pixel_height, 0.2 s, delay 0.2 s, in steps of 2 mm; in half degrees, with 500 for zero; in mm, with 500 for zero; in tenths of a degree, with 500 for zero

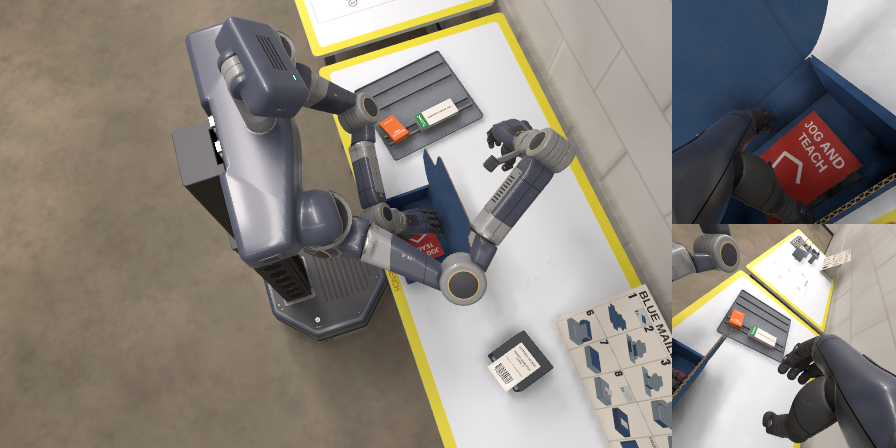R 264 1138 557, 1 100 -2, -29 2 96, 49, tips 15 14 124, 21 77 125, 4 78 126, -12 79 122, -30 92 108. L 79 1498 475, -3 100 -1, -97 -3 -24, 96, tips 16 10 124, 23 -126 114, 4 -119 123, -14 -125 114, -35 -118 91. Base. Camera 2353, -10 94 33, 99 10 0

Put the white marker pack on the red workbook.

R499153608500500500501t500500500i500500500m500500500l499503499 L407212465500499500500t500502500i500500500m500501500r500500500l500500499 B500500500
